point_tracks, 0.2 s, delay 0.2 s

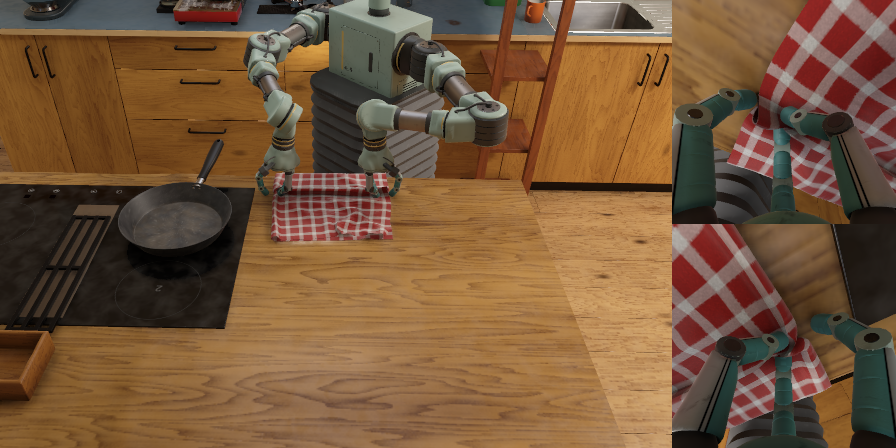R -154 -89 1678, -11 78 61, -53 -57 63, 23, tips 0 -4 143, 33 19 147, -15 8 145. L 114 -86 1676, 8 79 61, -51 56 -65, 22, tips 0 5 144, 33 -19 147, -10 -8 145. Camera 980, 1 -79 -62
0: (281.4, 153.6, 1.604)
1: (282.8, 194.8, 1.664)
2: (275.5, 186.6, 1.691)
3: (0.000, -0.004, 0.143)
4: (0.033, 0.019, 0.147)
5: (-0.015, 0.008, 0.145)
10: (374.7, 154.4, 1.603)
11: (372.9, 195.7, 1.663)
12: (380.0, 187.7, 1.690)
13: (0.000, 0.005, 0.144)
14: (0.033, -0.019, 0.147)
15: (-0.010, -0.008, 0.145)

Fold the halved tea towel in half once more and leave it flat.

0: (281.1, 154.7, 1.606)
1: (280.7, 194.2, 1.671)
2: (276.4, 189.2, 1.687)
3: (0.000, 0.003, 0.140)
5: (0.001, 0.000, 0.139)
10: (374.9, 155.4, 1.604)
11: (374.6, 195.1, 1.669)
12: (379.2, 189.9, 1.687)
13: (0.000, -0.002, 0.140)
15: (0.002, 0.002, 0.139)
